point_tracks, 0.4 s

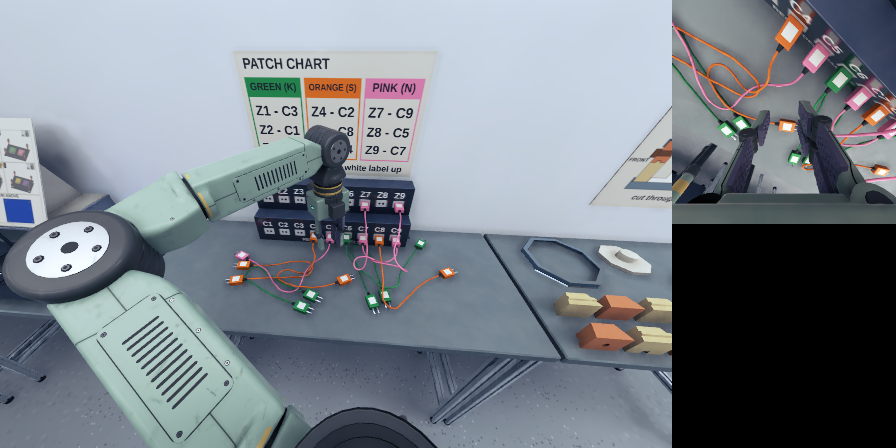R -18 41 587, 0 78 63, 84 -34 42, 36. Base. Camera 1360, 0 -78 -62
0: (327.1, 200.2, 0.512)
1: (318.9, 242.9, 0.575)
2: (337.1, 234.9, 0.599)
base: (0.000, 0.000, 0.000)

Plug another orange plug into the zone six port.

0: (331.9, 203.8, 0.496)
1: (329.5, 250.7, 0.551)
2: (335.4, 235.9, 0.593)
